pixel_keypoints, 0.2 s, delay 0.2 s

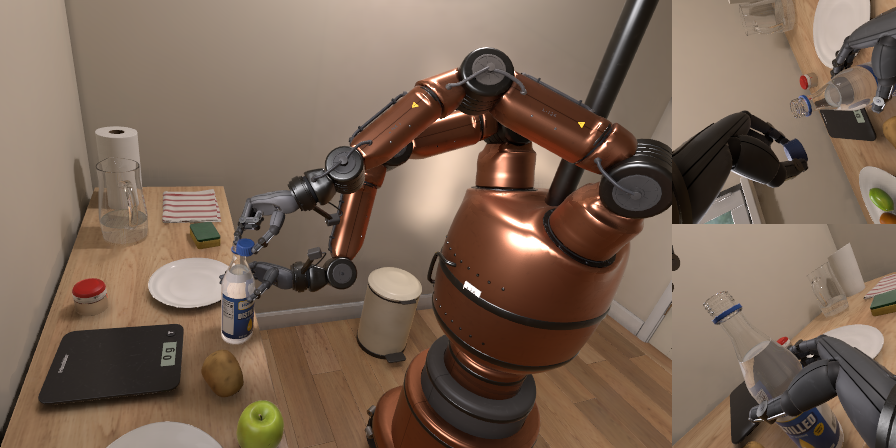R -196 127 835, -66 39 -64, -75 -39 53, 74, tips 13 -4 105, 18 81 106, 3 83 105, -10 83 102. L -156 34 733, -44 84 -32, 88 32 -36, 14, tips 16 -21 104, 13 -57 105, 5 -38 52, -8 -36 47. Camera 650, 13 -88 -46

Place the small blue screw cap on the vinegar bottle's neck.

R446553500415608505391580495t500509500i500493500m500492500r500492500 L422423546410508548399505533t501465483i507535482m500500500r500500500
